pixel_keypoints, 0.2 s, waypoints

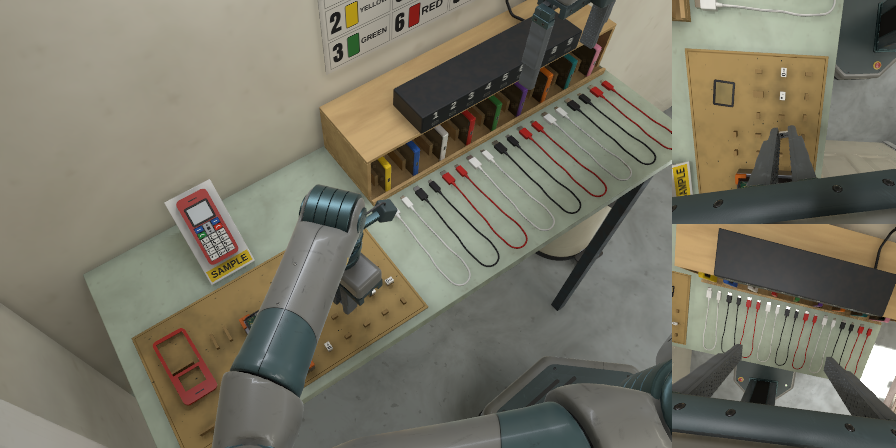R 348 -258 873, 7 53 85, 80 -54 27, 128. L 14 126 923, 7 53 85, 69 59 -42, 14. Base. Camera 904, -7 -53 -85

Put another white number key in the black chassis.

R743153500687285500752220500 L483588483498640488482631481 B500500500
